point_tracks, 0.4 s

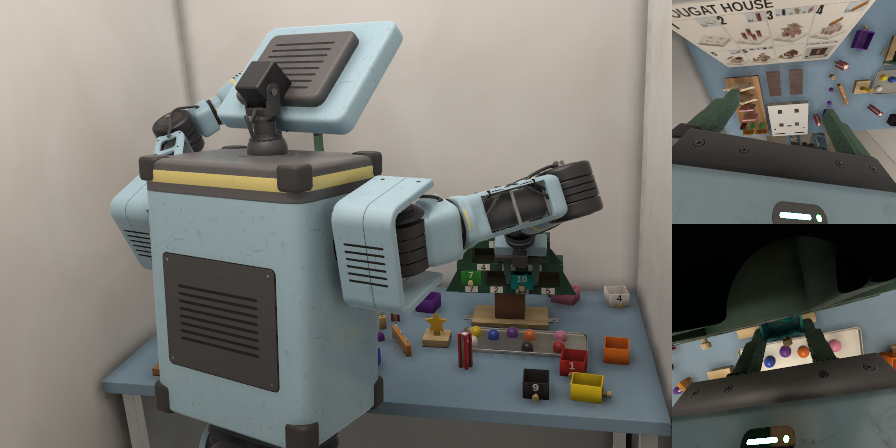R 434 126 1691, 19 75 63, 95 1 -30, 49. L -91 -163 1812, 8 96 28, 83 9 -55, 110. Base. Camera 765, -8 -96 -28
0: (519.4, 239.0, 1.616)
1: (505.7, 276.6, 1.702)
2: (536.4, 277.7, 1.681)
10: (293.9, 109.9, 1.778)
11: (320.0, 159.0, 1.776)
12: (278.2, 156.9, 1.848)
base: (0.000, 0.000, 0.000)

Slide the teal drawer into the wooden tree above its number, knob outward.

0: (519.9, 239.0, 1.619)
1: (503.1, 276.5, 1.706)
2: (539.9, 278.1, 1.680)
10: (294.0, 110.0, 1.778)
11: (320.1, 159.0, 1.776)
12: (278.3, 156.9, 1.848)
